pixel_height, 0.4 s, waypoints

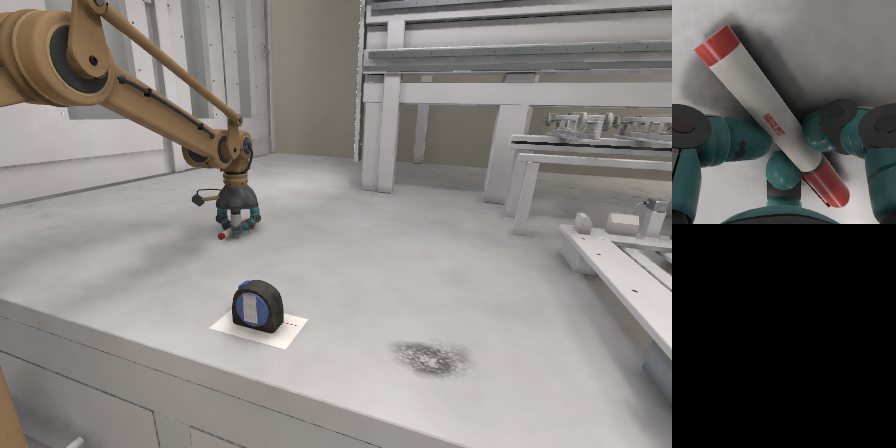R -249 299 839, 0 100 0, -17 0 99, 19, tips 0 -19 108, 20 12 110, -15 9 108. Camera 307, 1 32 95, 100 -3 0

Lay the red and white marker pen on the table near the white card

R238222025500500500485t500503498i491495494m504498496
